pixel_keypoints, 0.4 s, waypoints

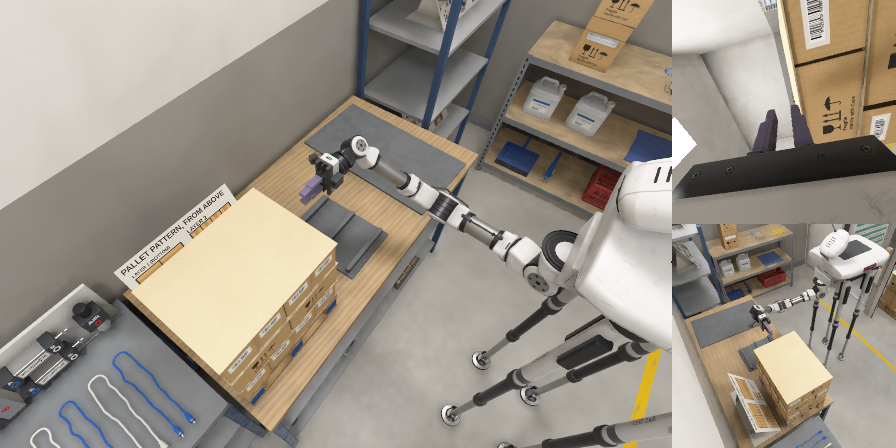R -83 -74 1002, -61 66 -43, 1 56 83, 20. Base. Camera 2081, 0 -56 -83

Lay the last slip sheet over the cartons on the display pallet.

R505399509478420487479454531 B500500500
